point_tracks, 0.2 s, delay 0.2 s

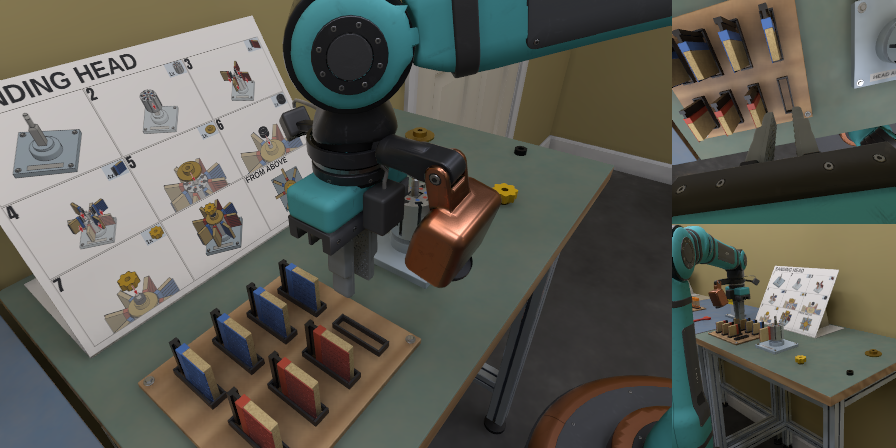R 18 50 447, 4 80 60, 65 -48 59, 21. Camera 408, -4 -81 -59
0: (349.9, 167.1, 0.376)
1: (339.7, 284.9, 0.435)
2: (365.4, 262.4, 0.459)

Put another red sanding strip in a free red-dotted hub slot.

0: (316.3, 236.5, 0.375)
1: (310.1, 345.6, 0.434)
2: (337.4, 320.0, 0.458)
